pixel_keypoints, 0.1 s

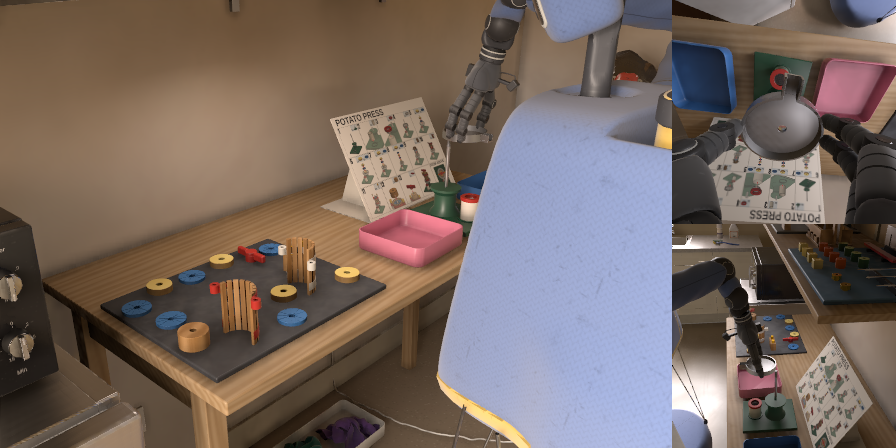R 336 -243 1626, -19 84 51, -64 29 -72, 102, tips 0 -65 177, 15 57 178, -15 60 178. Base. Camera 645, 0 -93 -37

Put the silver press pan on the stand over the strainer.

R636287514632347510612358517t500523499i500481499m500482500 B500500500
